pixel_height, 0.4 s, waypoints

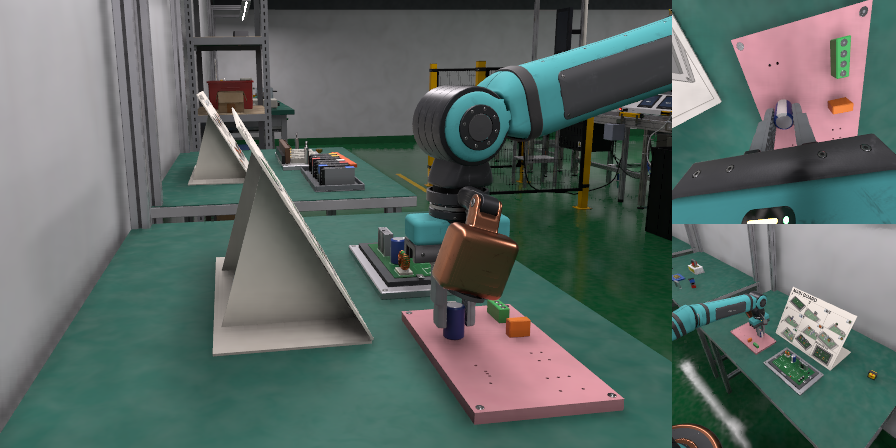R 136 281 732, 0 100 0, 99 0 16, 24. Camera 321, 0 22 97, 100 1 0

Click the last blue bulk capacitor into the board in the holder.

R449265087500527500477
